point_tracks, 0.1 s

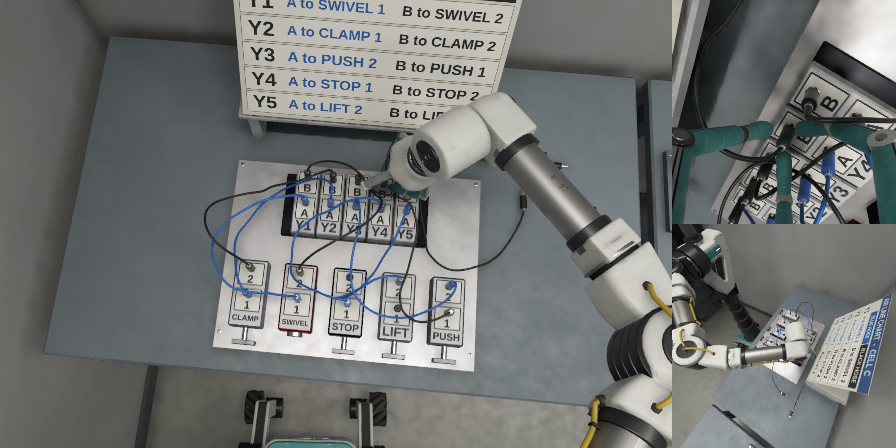R 87 -79 1058, -21 9 97, -13 98 -12, 26, tips 0 -19 199, 16 10 199, -17 10 199. Base. Camera 1083, -1 -24 -97
0: (405.7, 166.6, 0.942)
1: (385.1, 166.5, 1.061)
2: (382.2, 191.3, 1.056)
3: (0.000, -0.019, 0.199)
4: (0.016, 0.010, 0.199)
5: (-0.017, 0.010, 0.199)
base: (0.000, 0.000, 0.000)

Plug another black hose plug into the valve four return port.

0: (406.2, 163.2, 0.927)
1: (385.3, 163.1, 1.046)
2: (382.2, 189.0, 1.041)
3: (0.000, -0.019, 0.200)
4: (0.016, 0.009, 0.200)
5: (-0.019, 0.012, 0.200)
